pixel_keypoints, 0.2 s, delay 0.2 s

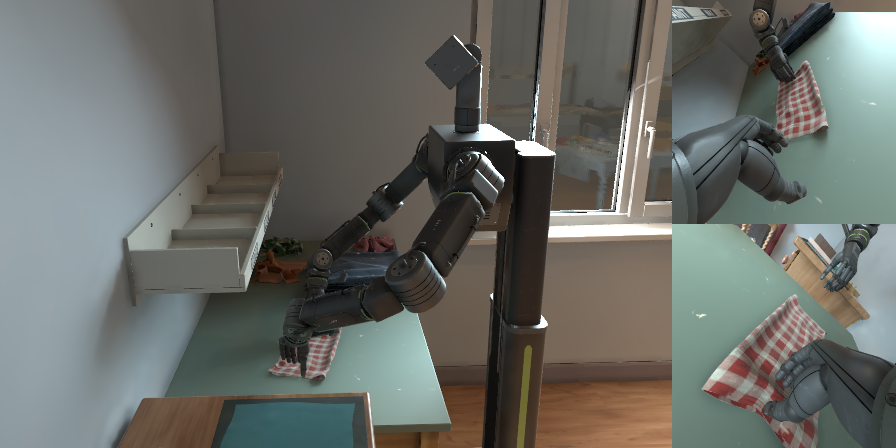R -53 313 1804, 2 95 32, -19 32 -93, 26, tips 12 15 105, 18 54 105, 4 53 105, -10 53 102, -24 54 91. L -87 345 1449, 2 95 31, 26 29 -92, 50, tips 13 -8 105, 17 -71 105, 3 -71 105, -10 -71 102, -23 -72 92. Base. Camera 867, -2 -95 -31

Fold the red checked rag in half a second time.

R480600500483650495481657504t501501500i500494500m500492500r500492500l500492500 L462643500467719502461699498t500500500i500500501m500500499r500500500l500500500 B500500500
